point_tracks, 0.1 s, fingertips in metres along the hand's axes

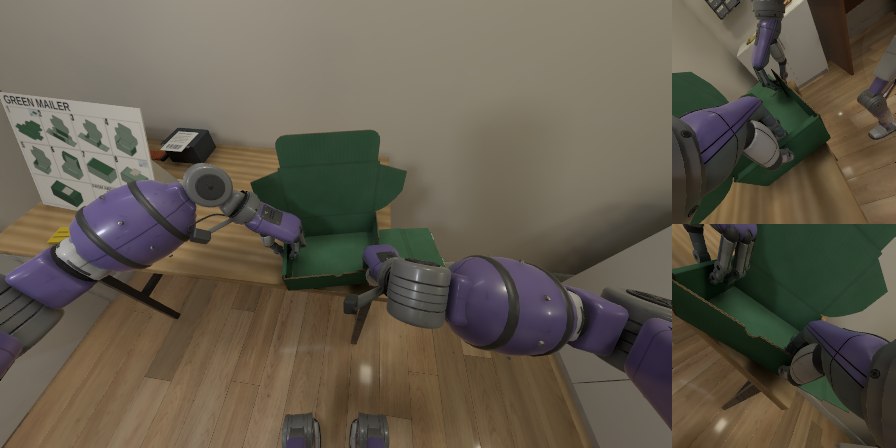R 77 124 492, 0 63 78, -8 -78 63, 3, tips 15 50 121, 21 69 124, 4 67 124, -13 66 121. L -110 68 517, 0 61 79, -100 -2 2, 3, tips 15 -35 124, 21 -53 125, 4 -52 124, -12 -51 122. Base. Head 0 52. Camera 1306, 0 -62 -79
0: (378.2, 250.5, 0.398)
1: (371.0, 284.5, 0.485)
2: (369.1, 274.8, 0.499)
3 thumb: (0.015, 0.050, 0.121)
4 index: (0.021, 0.069, 0.124)
5 middle: (0.004, 0.067, 0.124)
6 ring: (-0.013, 0.066, 0.121)
10: (276.5, 219.8, 0.422)
11: (282.4, 252.2, 0.517)
12: (292.2, 252.4, 0.517)
13 thumb: (0.015, -0.035, 0.124)
14 index: (0.021, -0.053, 0.125)
15 middle: (0.004, -0.052, 0.124)
16 ring: (-0.012, -0.051, 0.122)
base: (0.000, 0.000, 0.000)
head: (-0.001, 0.908)

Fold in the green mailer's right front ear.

0: (377.7, 249.9, 0.399)
1: (370.5, 283.6, 0.486)
2: (368.8, 275.0, 0.498)
3 thumb: (0.020, 0.079, 0.103)
4 index: (0.020, 0.051, 0.118)
5 middle: (0.005, 0.051, 0.119)
6 ring: (-0.012, 0.063, 0.120)
10: (277.1, 222.1, 0.427)
11: (283.3, 254.0, 0.521)
12: (291.9, 254.2, 0.521)
13 thumb: (0.016, -0.074, 0.103)
14 index: (0.019, -0.031, 0.113)
15 middle: (0.005, -0.036, 0.115)
16 ring: (-0.012, -0.049, 0.120)
head: (0.000, 0.907)
